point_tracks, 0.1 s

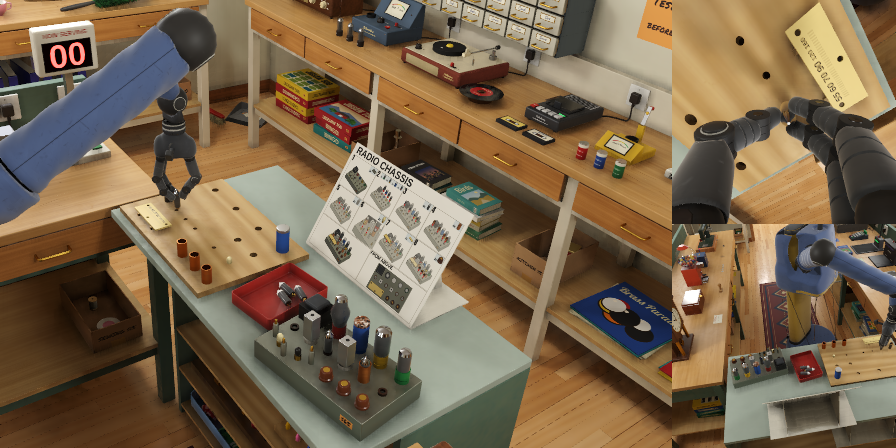R -431 -88 2065, -5 87 49, -100 -7 4, 5, tips 0 -14 176, 15 14 178, -15 14 178. Base. Camera 1127, 6 -84 -53
0: (174.4, 150.4, 2.006)
1: (181.5, 191.1, 2.064)
2: (172.3, 190.4, 2.065)
3: (0.000, -0.014, 0.176)
4: (0.015, 0.014, 0.178)
5: (-0.015, 0.014, 0.178)
base: (0.000, 0.000, 0.000)

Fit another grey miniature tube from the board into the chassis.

0: (178.7, 150.4, 1.980)
1: (184.8, 191.6, 2.039)
2: (177.5, 191.1, 2.039)
3: (0.000, -0.007, 0.174)
4: (0.015, 0.008, 0.176)
5: (-0.015, 0.008, 0.177)
